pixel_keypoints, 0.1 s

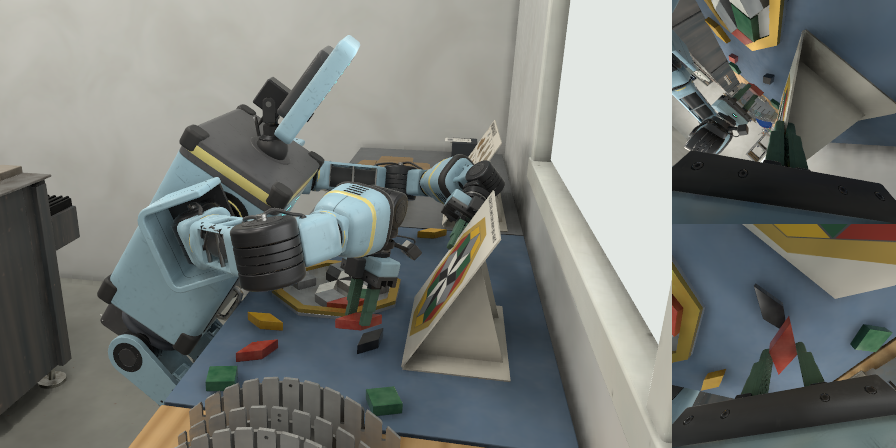R 42 169 1161, -21 96 18, 57 27 -78, 33. L 256 45 1340, -45 71 -55, 84 53 0, 3. Base. Camera 1464, 1 -95 -32

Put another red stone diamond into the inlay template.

R526531530509616523514622544 L635478481620541480613534480 B500500500
